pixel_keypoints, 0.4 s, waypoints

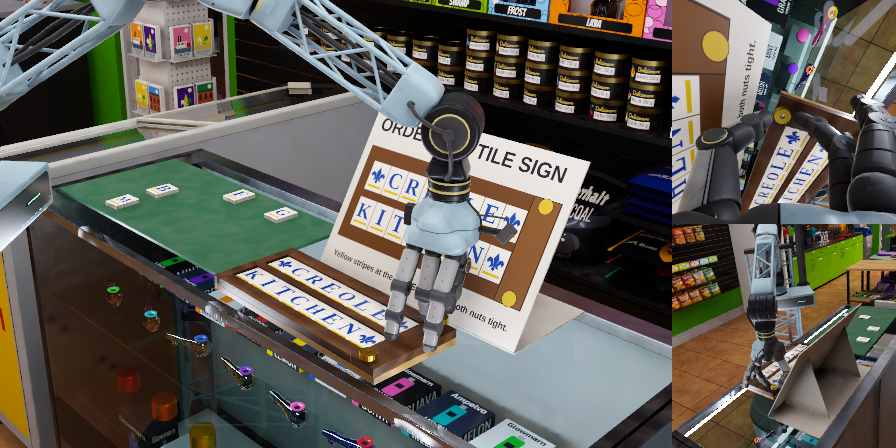R 155 124 1306, -2 93 37, -52 31 -80, 27, tips 0 -27 176, 30 95 176, 0 23 178, -30 95 176. Camera 678, 1 -92 -39

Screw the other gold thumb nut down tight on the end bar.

R607511500596610504608633497t500501500i500528482m500502500r500527484
